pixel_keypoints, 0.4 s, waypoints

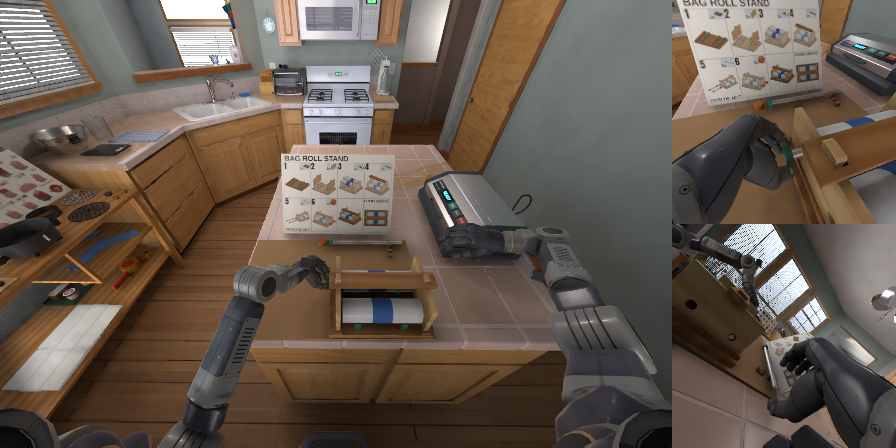R 347 81 687, -57 38 73, -79 -51 -35, 52, tips 15 13 124, 21 80 125, 4 80 125, -13 81 122, -27 83 110. L -28 165 647, 59 61 54, 0 66 -75, 22, tips 15 -30 124, 21 -69 126, 4 -66 125, -12 -62 121, -28 -64 109. Base. Head 0 41. Camera 1533, 0 -75 -66

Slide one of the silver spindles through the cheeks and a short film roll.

R653518500617545497605531502t500501500i500500500m500500500r500500500l500500500 L466551501493590509494578492t500490497i499511497m500502499r500500500l500500500 B500500500 E500500
